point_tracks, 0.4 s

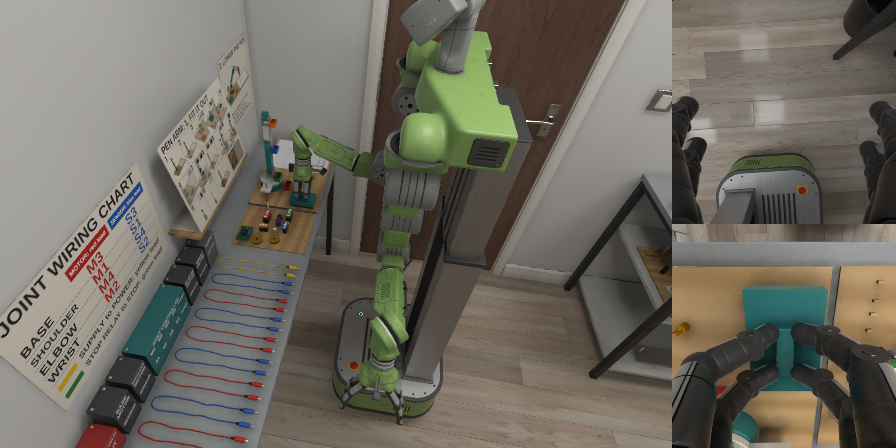R -130 -119 1574, -6 72 70, -14 68 -72, 8, tips 18 -11 147, 18 13 146, -18 12 146, -18 -12 146. L 93 471 1033, -12 90 42, -97 -20 15, 126, tips 18 74 147, 18 -74 147, -18 -74 147, -18 74 147. Base. Camera 1082, 4 -71 -71
0: (301.9, 168.0, 1.491)
1: (302.6, 190.5, 1.584)
2: (301.2, 195.0, 1.564)
3: (0.018, -0.011, 0.147)
4: (0.018, 0.013, 0.146)
5: (-0.018, 0.012, 0.146)
6: (-0.018, -0.012, 0.146)
10: (378.4, 371.3, 0.982)
11: (343.4, 398.4, 1.044)
12: (399.1, 413.4, 1.022)
13: (0.018, 0.074, 0.147)
14: (0.018, -0.074, 0.147)
15: (-0.018, -0.074, 0.147)
16: (-0.018, 0.074, 0.147)
base: (0.000, 0.000, 0.000)

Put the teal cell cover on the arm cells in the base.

0: (301.3, 170.6, 1.498)
1: (302.4, 193.2, 1.590)
2: (301.4, 196.5, 1.576)
3: (0.018, 0.007, 0.138)
4: (0.018, -0.014, 0.133)
5: (-0.018, -0.014, 0.133)
6: (-0.018, 0.014, 0.133)
